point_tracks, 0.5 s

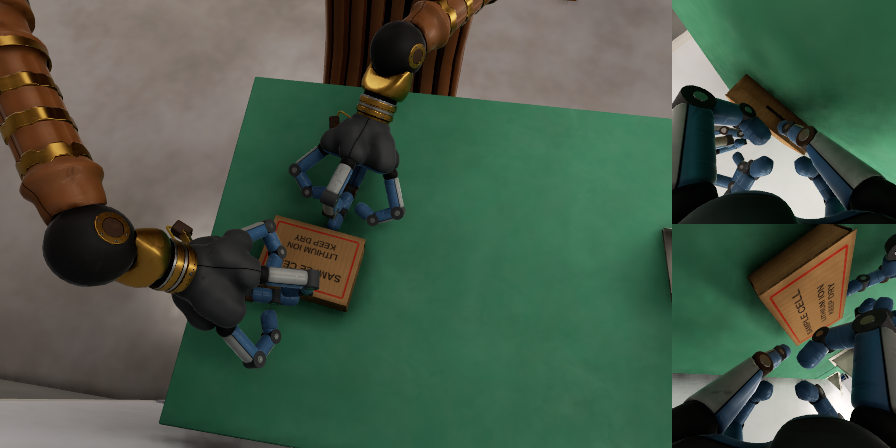R -68 107 635, 61 31 73, 79 -22 -57, 15, tips 0 0 179, 34 0 133, 0 35 132, -34 0 132. L -2 -3 726, -33 90 29, 28 -20 94, 14, tips 0 0 178, 34 0 132, 0 -34 132, -34 0 132. Base. Camera 708, -3 -38 -93
0: (222.7, 279.0, 0.548)
1: (280.1, 298.0, 0.645)
2: (297.4, 295.1, 0.625)
3: (0.000, 0.000, 0.179)
4: (0.034, 0.000, 0.133)
5: (0.000, 0.035, 0.132)
6: (-0.034, 0.000, 0.132)
10: (358.6, 153.4, 0.691)
11: (336.5, 219.3, 0.742)
12: (330.7, 223.3, 0.710)
13: (0.000, 0.000, 0.178)
14: (0.034, 0.000, 0.132)
15: (0.000, -0.034, 0.132)
16: (-0.034, 0.000, 0.132)
base: (0.000, 0.000, 0.000)

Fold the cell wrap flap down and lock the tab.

0: (189.6, 254.4, 0.521)
1: (254.8, 277.9, 0.618)
2: (272.0, 274.1, 0.598)
4: (0.034, 0.000, 0.132)
6: (-0.034, 0.000, 0.133)
10: (358.6, 153.2, 0.691)
11: (336.6, 219.1, 0.742)
12: (330.7, 223.2, 0.710)
14: (0.035, 0.000, 0.132)
